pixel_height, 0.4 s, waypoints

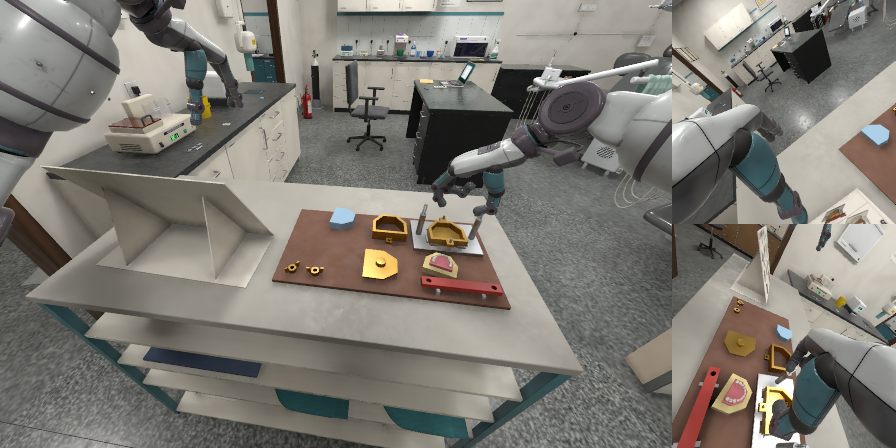R 289 346 490, 1 100 1, -86 1 51, 35, tips 23 20 140, 22 98 146, 9 54 93. L -268 160 617, 0 100 0, -29 0 -96, 119, tips 21 14 152, 30 -130 154, 6 -130 154. Camera 508, 0 63 78, 100 0 0

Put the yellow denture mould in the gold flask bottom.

R456216149503558502497t500502497i501498496m499500500 L217107348500500500500
